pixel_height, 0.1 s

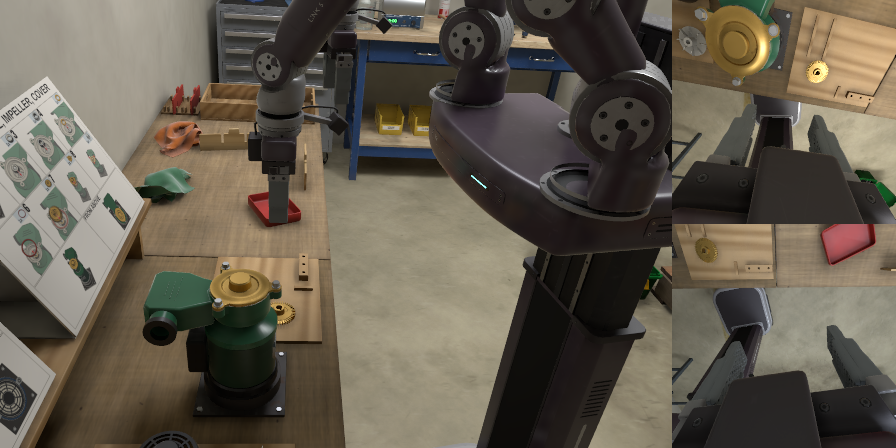R 20 341 1124, 0 100 0, -23 0 97, 94. L -63 427 786, 0 100 0, -6 0 100, 61. Base. Camera 732, 3 50 86, 100 -6 0

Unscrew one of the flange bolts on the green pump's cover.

R334089391500500500500 L271212296500535500499 B500500500
